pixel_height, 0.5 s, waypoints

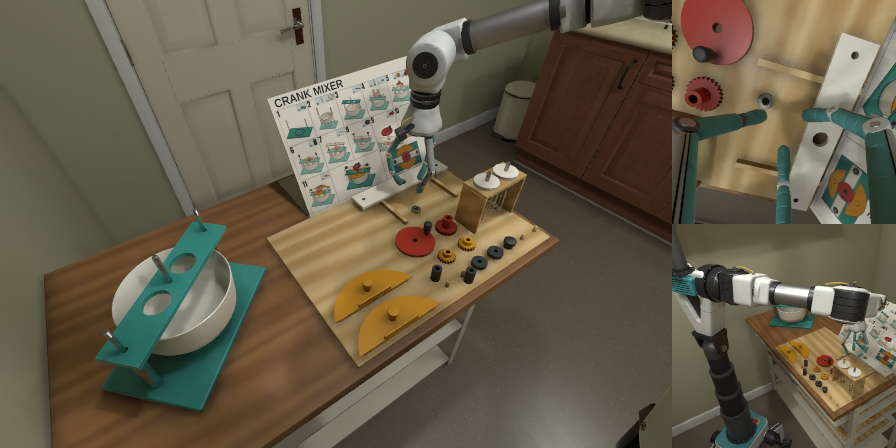R 164 538 691, 0 100 1, -32 -1 95, 46, tips 0 -29 199, 26 15 200, -26 15 199. Base. Camera 616, -3 70 72, 100 5 0

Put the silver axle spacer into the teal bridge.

R417200044499512500488t500504500i495497500m504498500 B500500500
